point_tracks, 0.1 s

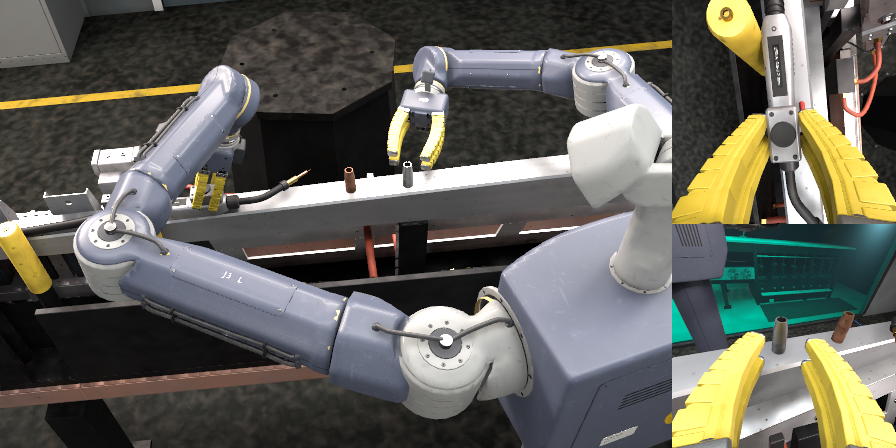R 143 -125 1320, -29 85 -44, -95 -18 27, 44. L -247 -53 1288, -29 66 69, -6 -73 68, 31. Camera 2008, -6 -67 -74
0: (422.5, 110.7, 1.374)
1: (424.6, 161.1, 1.311)
2: (392.4, 156.2, 1.329)
10: (215.5, 148.4, 1.205)
11: (205.7, 185.6, 1.306)
12: (203.8, 204.6, 1.271)

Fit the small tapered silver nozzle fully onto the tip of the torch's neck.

0: (424.2, 111.6, 1.371)
1: (427.1, 162.0, 1.309)
2: (395.0, 157.5, 1.326)
10: (215.1, 149.0, 1.206)
11: (204.8, 191.2, 1.297)
12: (204.0, 199.9, 1.281)
